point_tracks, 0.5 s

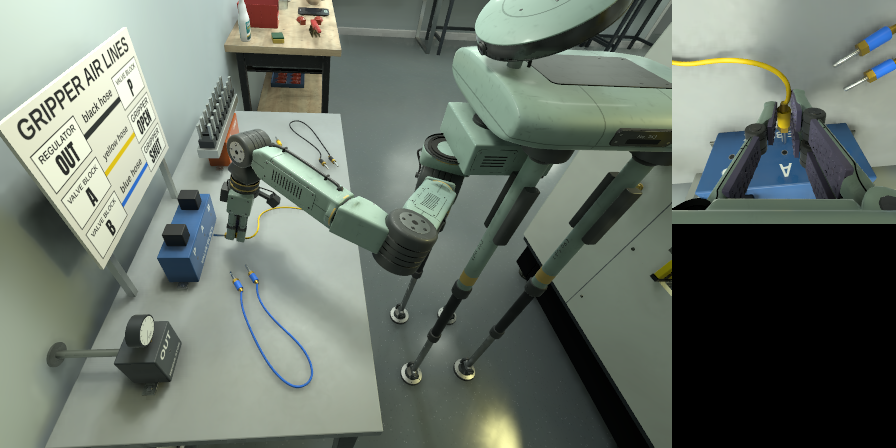R -250 19 831, -30 71 63, 1 67 -74, 14. Base. Camera 1536, 6 -70 -71
0: (241.8, 194.1, 0.755)
1: (237.5, 226.1, 0.844)
2: (234.7, 235.2, 0.819)
base: (0.000, 0.000, 0.000)

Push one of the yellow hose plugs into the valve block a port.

0: (234.8, 192.8, 0.757)
1: (230.2, 226.9, 0.840)
2: (228.6, 232.3, 0.825)
